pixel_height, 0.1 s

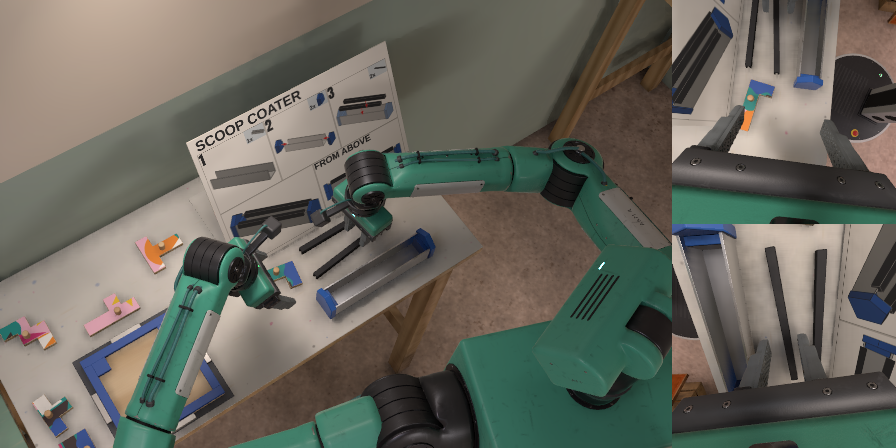R 129 1429 712, 0 100 0, -66 0 75, 32. L -25 1354 579, 42 87 26, 52 0 -85, 90. Base. Camera 1498, 5 89 45, 100 -6 0

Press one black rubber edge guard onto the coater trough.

R356234057 L273279144 B500500500
